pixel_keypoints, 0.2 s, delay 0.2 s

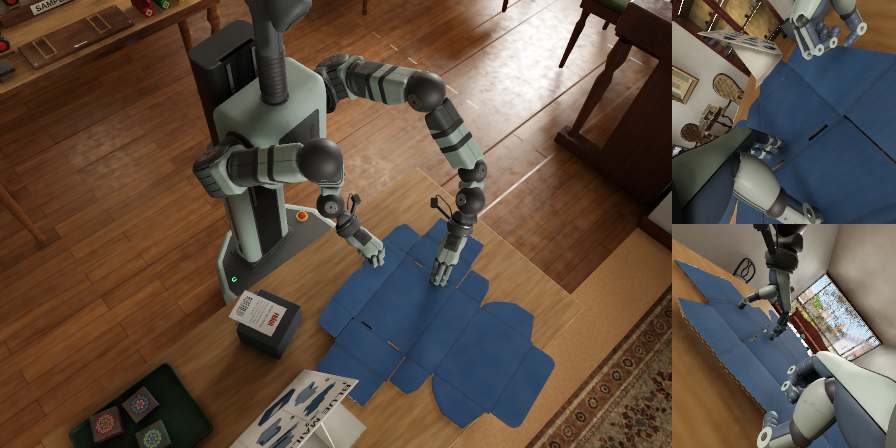R 104 97 1380, 22 68 70, 74 36 -57, 9, tips 12 10 91, 16 27 66, 5 37 63, -8 34 56. L 272 109 1388, -2 56 83, 42 -75 51, 81, tips 13 7 103, 18 -89 104, 4 -89 105, -11 -90 102. Base. Camera 2017, 1 -54 -84

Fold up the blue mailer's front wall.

R537508483539550485545555489t501502499i500500500m500500500r500500500 L610526503607539503595584503t501499500m501503501 B500500500
